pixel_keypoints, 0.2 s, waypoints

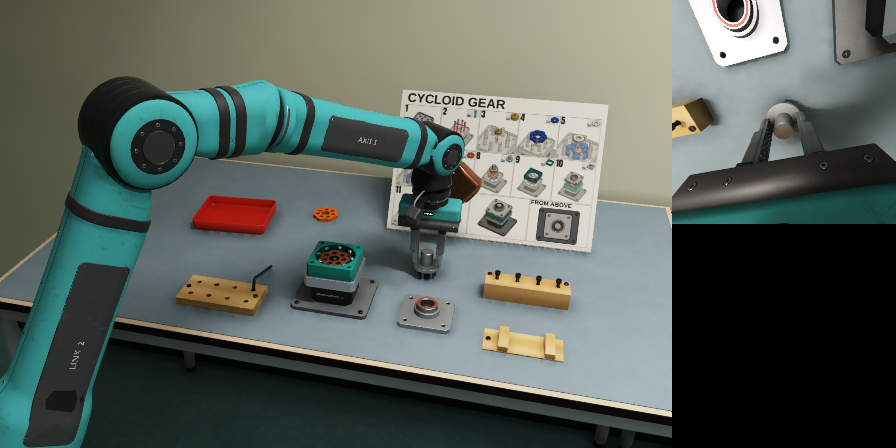R 174 63 1325, 1 87 49, -97 -12 23, 34. Camera 749, -1 -87 -49

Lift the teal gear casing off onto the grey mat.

R594465499605551499574545500
